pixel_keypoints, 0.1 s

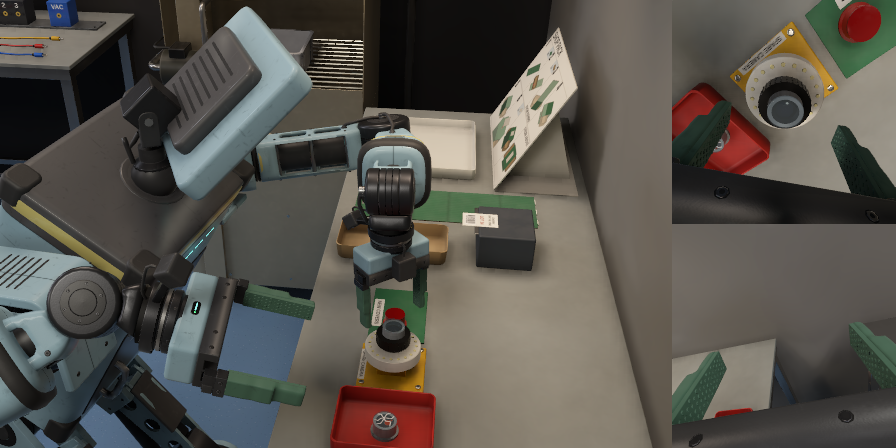R -39 125 787, 97 23 10, -5 57 -82, 110. L 90 135 1253, 5 88 47, 87 -27 42, 90. Camera 896, -1 -85 -52

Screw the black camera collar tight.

R343645501 L535484502571569496516606492
